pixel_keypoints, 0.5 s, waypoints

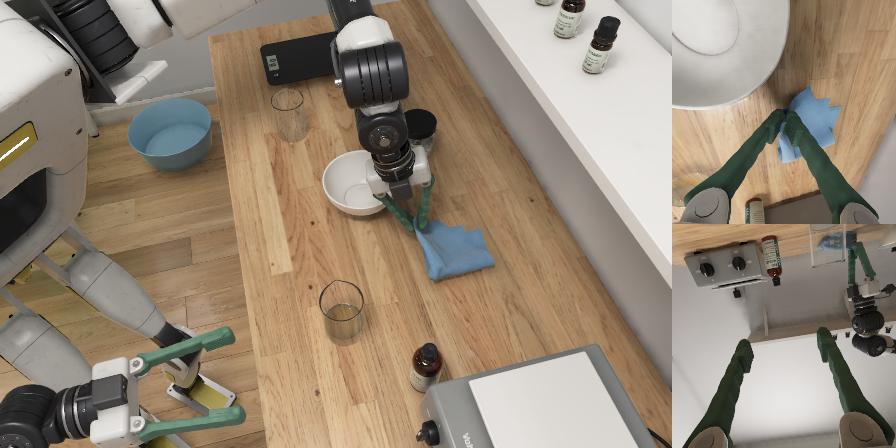R -137 191 664, 97 -22 11, -24 -77 59, 90. L 146 -5 959, 32 59 74, 95 -22 -23, 2. Camera 828, -6 -59 -80

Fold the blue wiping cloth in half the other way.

R296759500 L544457517573507515564511515
